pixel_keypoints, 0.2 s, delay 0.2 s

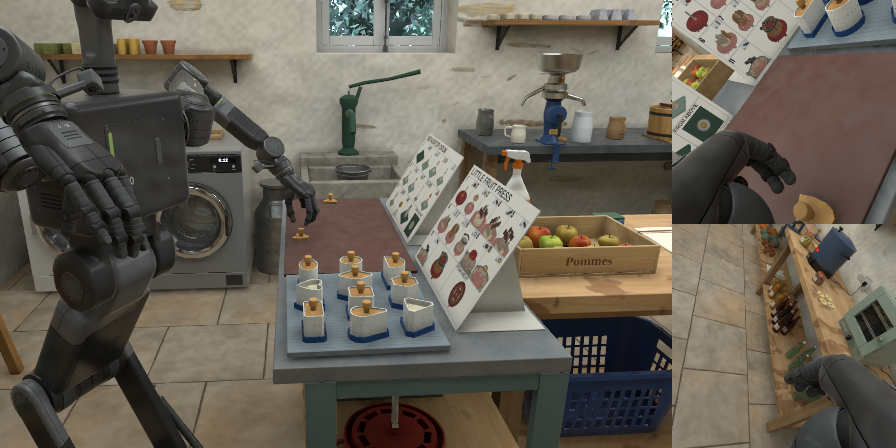R -280 13 668, 0 95 32, 89 14 -43, 96, tips 15 -12 123, 21 106 124, 4 106 125, -13 107 122, -28 104 102. L -106 -14 1666, 0 95 32, -91 -13 40, 33, tips 15 -23 125, 24 -71 126, 7 -71 125, -10 -40 66, -22 -39 60. Base. Camera 587, 0 -95 -32

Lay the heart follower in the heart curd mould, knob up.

R253365500 L463437503457494502470497504t500500500i500500500m500500500r500500500l500500500 B500500500
